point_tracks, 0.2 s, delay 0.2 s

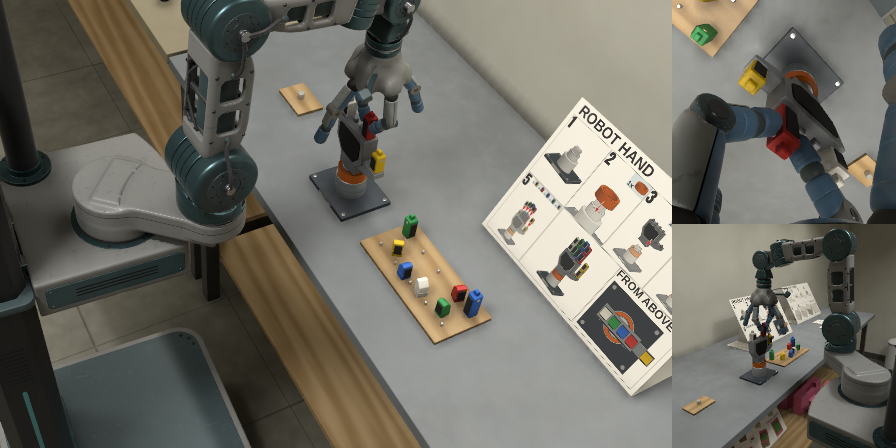R 60 -180 1517, -9 65 76, -48 -70 54, 12, tips 0 -15 155, 98 0 156, 0 16 156, -98 0 155. Base. Camera 2044, 9 -67 -73
0: (378.4, 65.5, 1.426)
1: (374.1, 125.2, 1.509)
2: (365.0, 113.8, 1.525)
3: (0.000, -0.015, 0.155)
4: (0.098, 0.000, 0.156)
5: (0.000, 0.016, 0.156)
6: (-0.098, 0.000, 0.155)
base: (0.000, 0.000, 0.000)

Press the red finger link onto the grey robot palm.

0: (378.5, 65.3, 1.425)
1: (374.6, 126.2, 1.506)
2: (364.0, 112.8, 1.526)
3: (0.000, -0.019, 0.155)
5: (0.000, 0.019, 0.156)
6: (-0.097, 0.000, 0.156)
